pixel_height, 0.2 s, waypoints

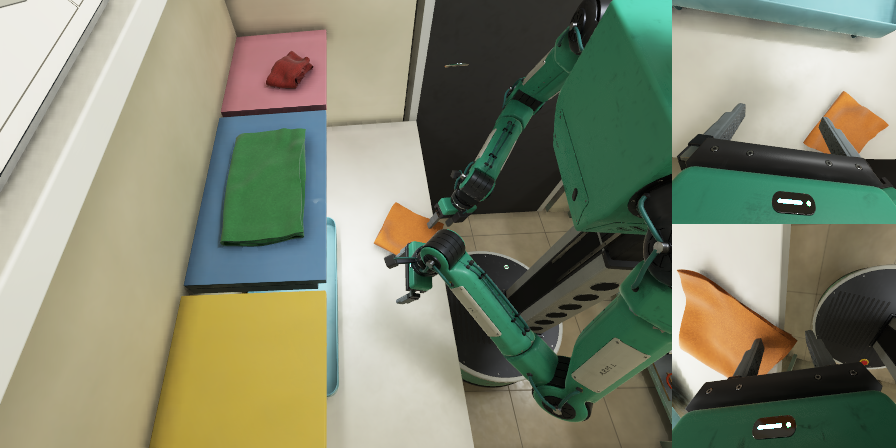R 260 1015 572, -33 94 -3, 91 33 25, 62. L 102 876 334, -33 94 8, 8 -6 100, 110. Base. Camera 1027, -7 86 50, 100 8 0

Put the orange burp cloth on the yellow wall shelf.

R437223008494500518500 L400277151 B500500500
